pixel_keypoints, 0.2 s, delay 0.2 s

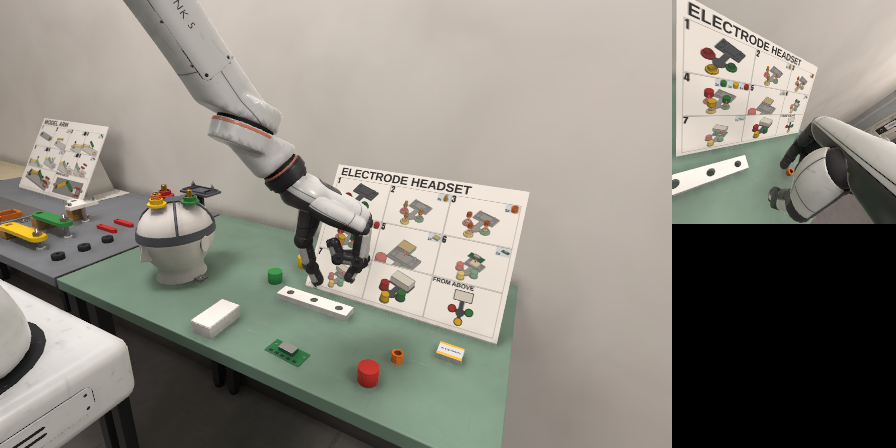R -4 88 648, -2 93 37, 98 -6 21, 19, tips 21 38 177, 21 95 178, 9 61 105, -14 57 94, -30 55 85. Base. Camera 1210, 4 -93 -36

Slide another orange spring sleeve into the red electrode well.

R545531474532627477552625470t499500500i500499500m500500500r500500500l500500500
